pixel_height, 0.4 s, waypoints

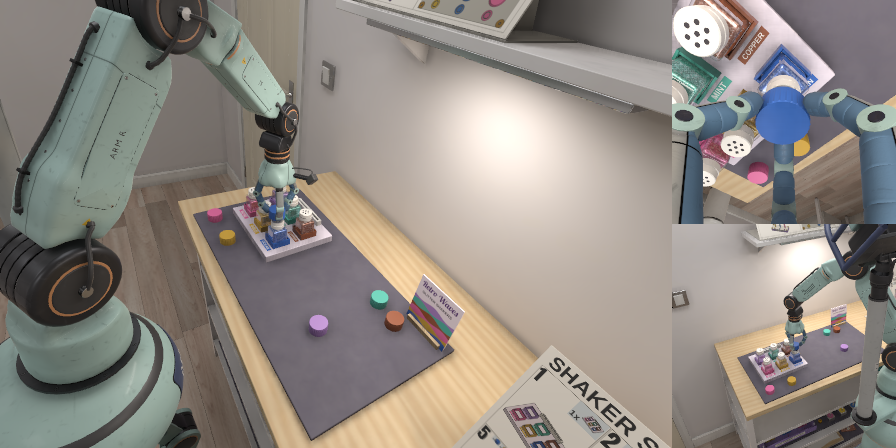R -98 547 770, 0 100 0, -71 0 -70, 36, tips 0 -27 146, 22 12 146, -23 13 146. Base. Camera 685, 6 60 80, 99 -10 0

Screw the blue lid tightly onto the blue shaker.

R278211131491500510485t500515495i482488491m519490491 B500500500
